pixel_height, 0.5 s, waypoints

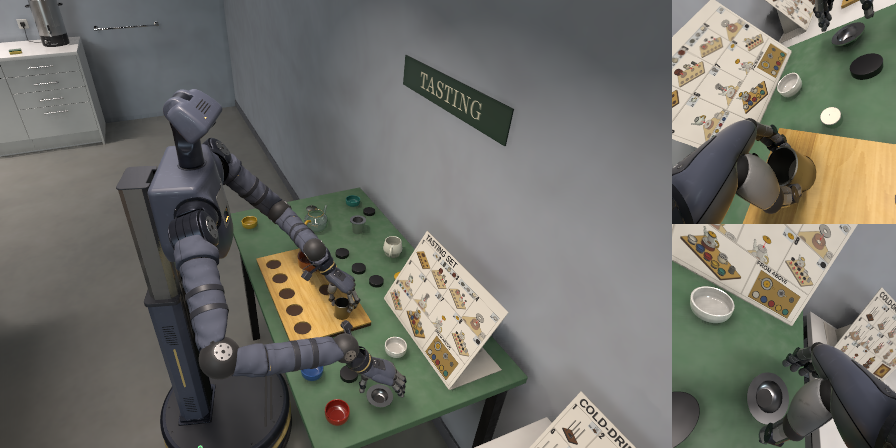R 124 1126 833, 0 100 0, 99 0 12, 86, tips 15 -4 124, 21 97 126, 4 97 125, -12 98 122, -28 98 106. L 20 1122 1158, 0 100 0, -92 0 39, 44, tips 15 -18 124, 24 -77 125, 6 -77 125, -10 -43 56, -22 -42 51. Base. Camera 1186, 0 56 83, 100 0 0

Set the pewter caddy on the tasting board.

R379386060500501500499t500500500i500500499m500499500r500500500l500500500 L341304064500500500511t500506500i500495500m500495500r500500500l500500500 B500500500
